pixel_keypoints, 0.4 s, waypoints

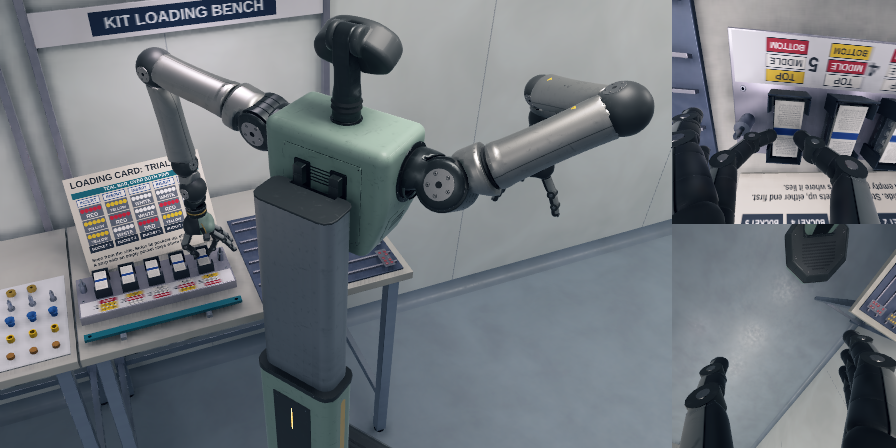R 481 -58 1606, -1 80 60, -83 -34 44, 126, tips 0 -75 145, 23 74 147, 0 74 147, -23 74 147. L -408 85 1953, -1 80 60, -93 22 -30, 18, tips 0 20 144, 23 -92 137, 0 -16 145, -23 -92 137. Base. Camera 1312, 1 -80 -60

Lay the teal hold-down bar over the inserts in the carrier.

R697403500716478500661450500 L356483476353534476369529478t500505501i500489492m500492501r500490492 B500500500
